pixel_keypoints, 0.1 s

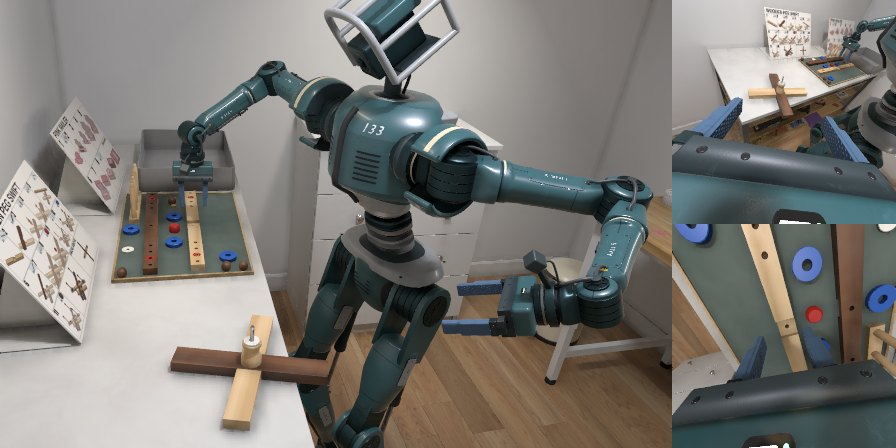R -419 -65 1603, -9 89 44, -97 1 -23, 52. L 199 136 888, -89 10 45, 38 -38 84, 110. Base. Camera 796, 10 -89 -44

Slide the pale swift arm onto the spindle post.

R357413513369469513344470511 L697618500 B500500500
